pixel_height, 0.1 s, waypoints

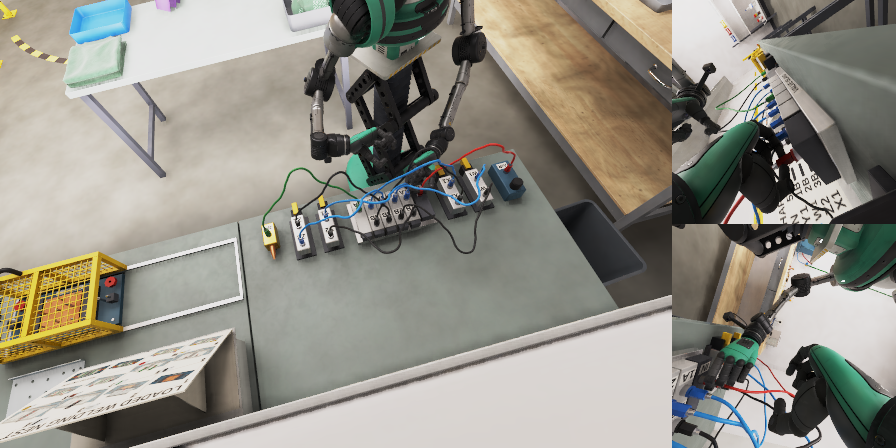R 97 781 621, 82 32 -47, 54 -16 83, 22, tips 17 21 107, 17 72 108, 6 44 74, -10 40 66, -21 39 59. L 195 908 563, 9 13 -99, 100 1 9, 1, tips 17 -35 105, 19 -57 107, 7 -44 63, -10 -43 56, -22 -42 51. Base. Camera 992, -8 89 45, 100 9 0

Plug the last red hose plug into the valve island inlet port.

R391154211500500501501t500500500i501500500m500501500r500500500l500500500 L421192083500500500503t501503501i500498500m500500500r500501501l501500500 B500500500
